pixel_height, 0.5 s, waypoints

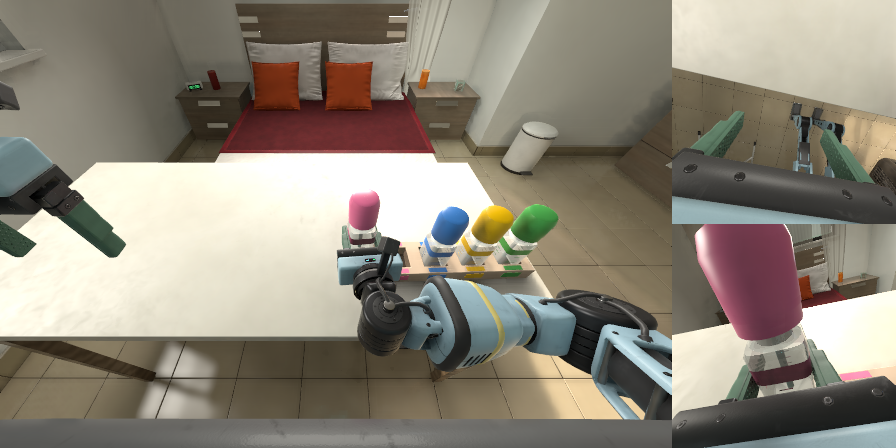R 51 392 324, -9 18 98, 100 0 9, 51. L -312 219 161, 0 100 0, 100 0 0, 98. Base. Head 0 49. Camera 499, 0 75 66, 100 0 0

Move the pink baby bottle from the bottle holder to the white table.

R316229094500484500489 L181207254501500499491 B500500500
